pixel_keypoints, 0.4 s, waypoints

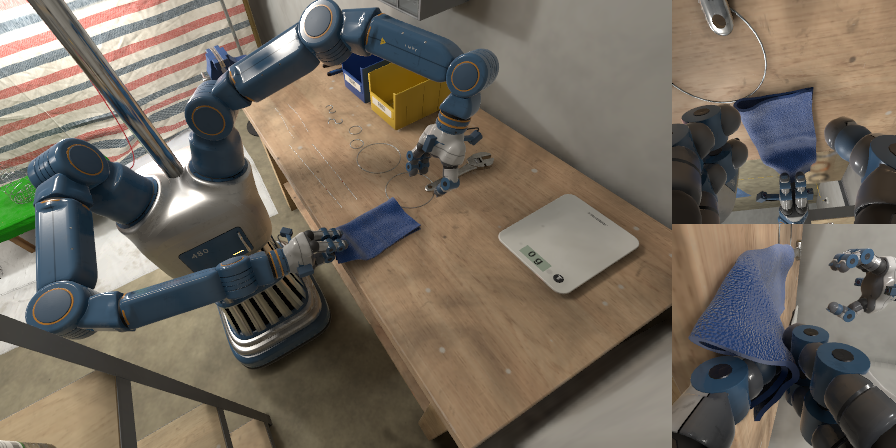R -1 44 716, 92 -29 27, 1 -65 -76, 0, tips 0 -11 117, 16 8 120, -15 8 120. L 205 -103 703, -14 72 68, 41 66 -63, 56, tips 0 40 116, 15 -38 117, -15 -38 117. Camera 642, -14 -59 -80

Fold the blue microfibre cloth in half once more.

R448541472500524484502515484t500515490i500489494m500488494 L613352500t500500500i500500500m500500500
